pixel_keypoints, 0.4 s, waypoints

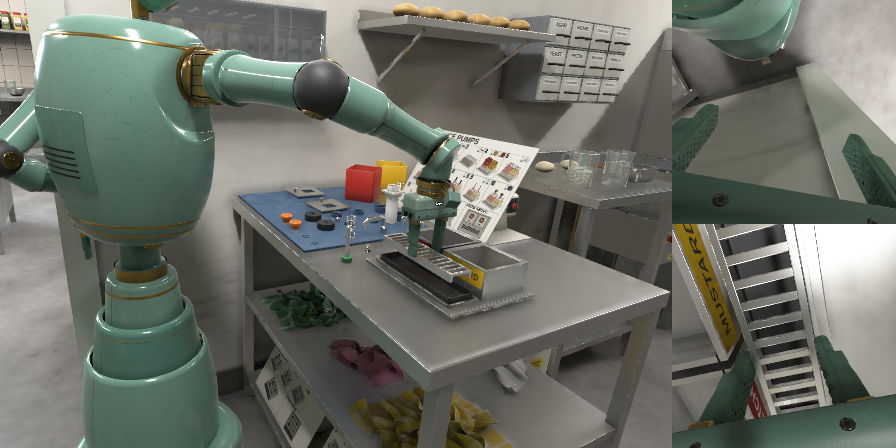R 189 52 968, -6 94 32, -88 10 -47, 53. L -689 97 1370, -6 94 33, -100 -6 -1, 110. Base. Camera 1271, 5 -95 -32

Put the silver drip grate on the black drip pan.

R594465502599543499576548504 L269490500
